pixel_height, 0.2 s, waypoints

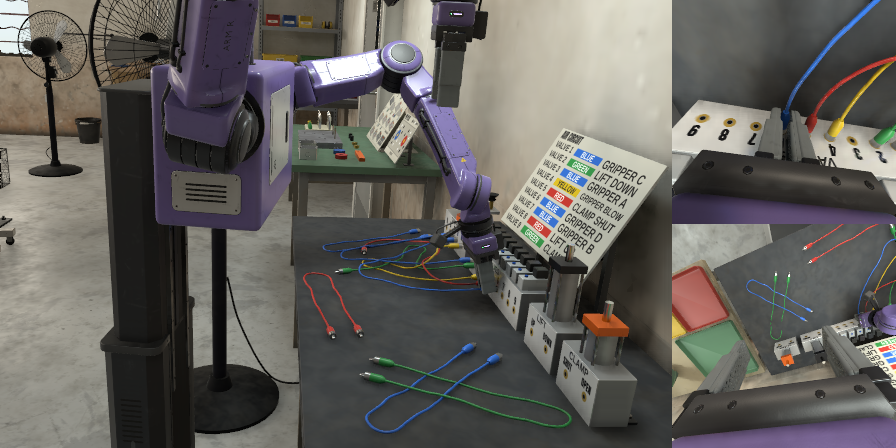R 159 83 906, 0 100 0, 8 0 100, 94. L 343 499 1216, 28 96 2, -8 0 100, 11. Base. Camera 541, 2 30 95, 100 -5 0

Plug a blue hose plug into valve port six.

R443093459500500500500 L485284043500500500489 B500500500
